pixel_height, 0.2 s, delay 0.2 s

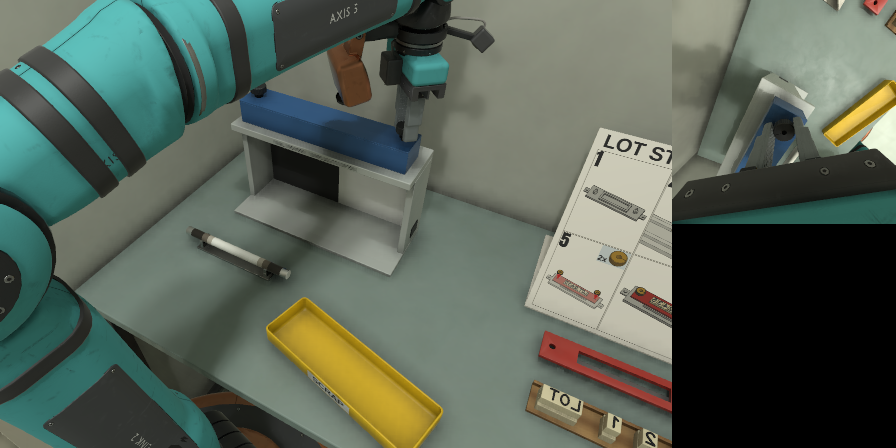R 112 372 598, 0 100 -1, 24 -1 -97, 27. Camera 627, 1 69 72, 100 -2 0

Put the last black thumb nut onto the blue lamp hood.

R405127253500500500494
